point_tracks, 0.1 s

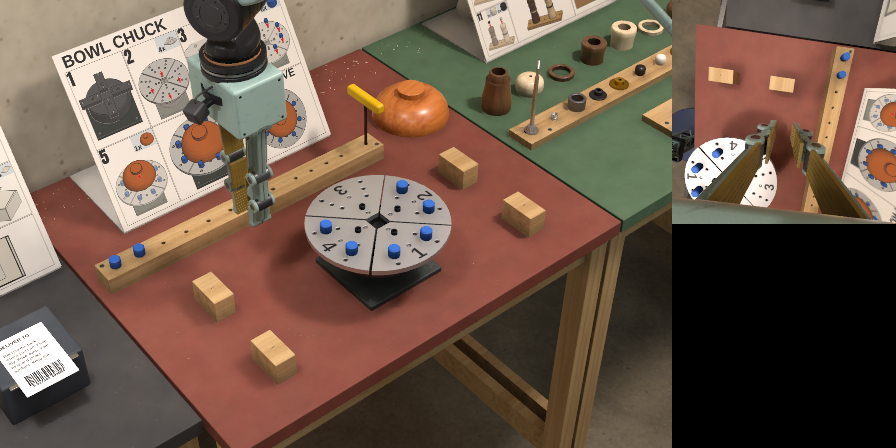R -125 -31 1646, 4 76 65, -61 -50 62, 29. Camera 1192, -3 -76 -65
0: (241.9, 136.1, 1.568)
1: (259.2, 210.2, 1.631)
2: (240.5, 194.1, 1.661)

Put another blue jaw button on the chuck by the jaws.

0: (203.4, 143.8, 1.581)
1: (220.6, 217.0, 1.645)
2: (202.7, 200.6, 1.675)
